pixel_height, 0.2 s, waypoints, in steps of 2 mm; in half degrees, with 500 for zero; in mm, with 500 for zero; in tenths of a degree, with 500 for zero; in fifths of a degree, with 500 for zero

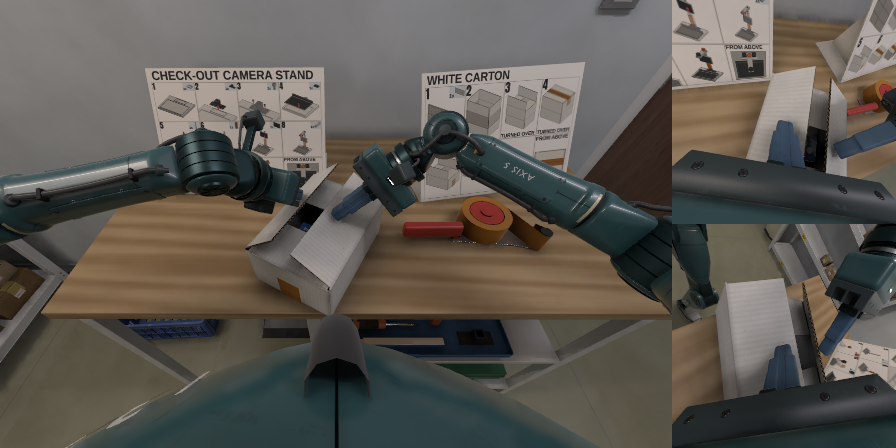R 6 355 349, -76 63 -15, -64 -70 31, 0. L -76 350 392, 35 74 57, 90 -10 -43, 0. Base. Head 0 48. Camera 1357, 0 74 67, 100 0 0

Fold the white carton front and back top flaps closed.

R335212498500500501501 L298197500501501502501 B500500500
